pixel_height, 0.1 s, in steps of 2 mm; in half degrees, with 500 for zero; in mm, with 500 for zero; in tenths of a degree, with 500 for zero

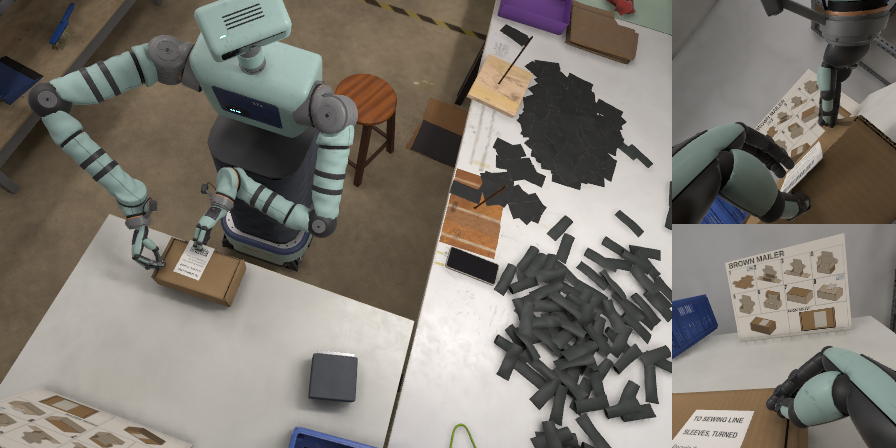R -367 1146 382, 72 56 -42, -50 -1 -87, 0, tips 11 42 102, 17 38 103, 3 41 103. L -271 1156 447, -22 72 -65, 24 69 68, 27, tips 13 -20 105, 18 -59 105, 4 -60 105. Base. Camera 1992, 9 91 41, 100 -10 0

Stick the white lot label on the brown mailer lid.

R162263421501500500500t506523485i499485491m501493496 L200245418499500501495t500497500i500503500m500502500 B500500500
